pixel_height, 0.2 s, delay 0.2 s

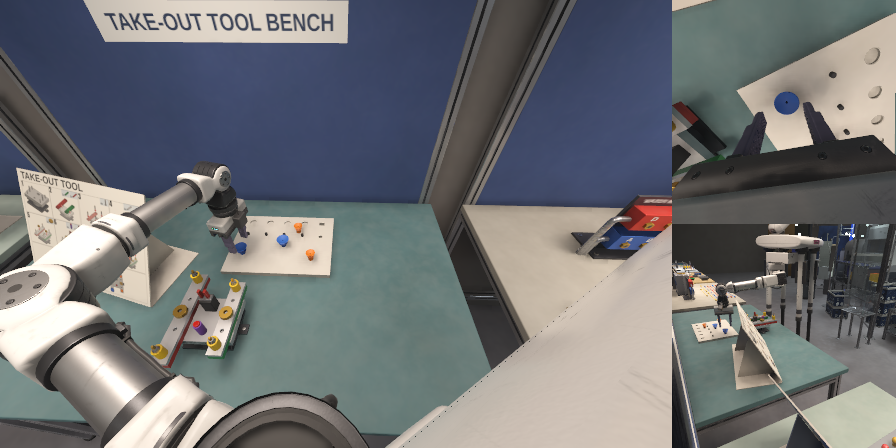R -287 554 494, 0 100 -1, 24 1 97, 53. Base. Camera 628, 0 70 72, 100 0 0

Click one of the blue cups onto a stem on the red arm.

R238241067501500500500
